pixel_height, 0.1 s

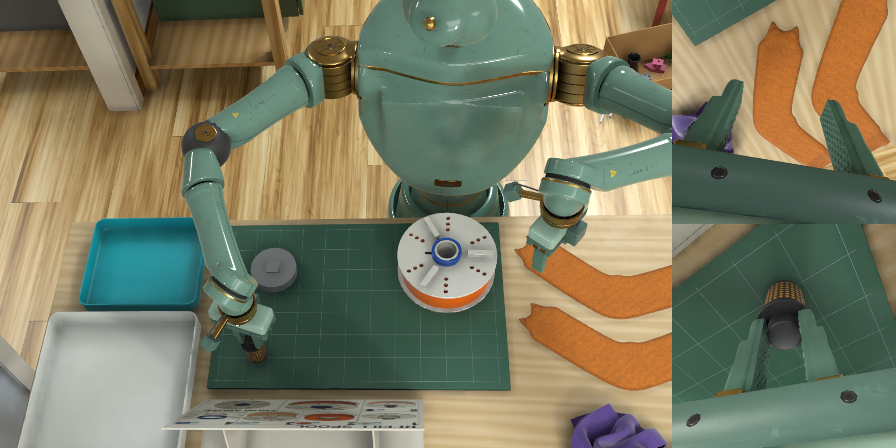R -292 1485 716, 0 100 -1, -93 0 36, 25. L 265 1314 782, 0 100 0, 66 0 75, 64. Base. Camera 1571, -7 83 55, 100 9 0

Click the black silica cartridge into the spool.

R248336095500500500475 L550250256 B500500500
